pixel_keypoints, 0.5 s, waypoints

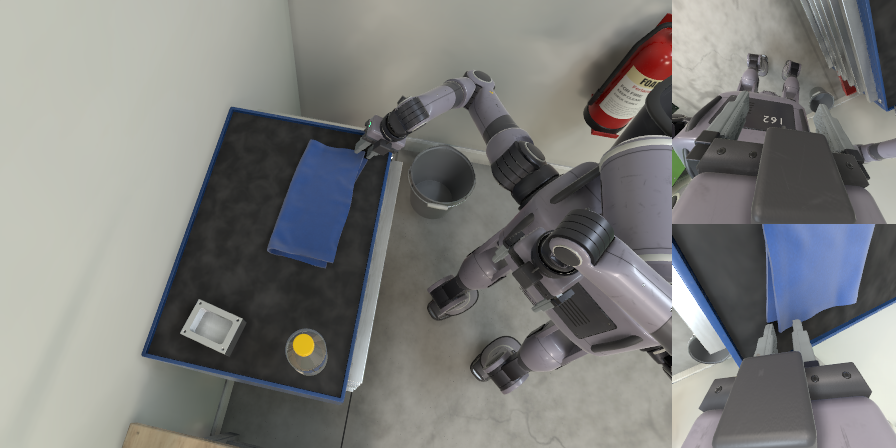R 75 -193 1202, -45 24 86, -87 -33 -36, 25. L 320 96 799, 0 37 93, -54 -78 31, 94. Camera 1070, 0 -37 -93

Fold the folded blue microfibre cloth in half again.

R552376453536410459520400461 L712550500
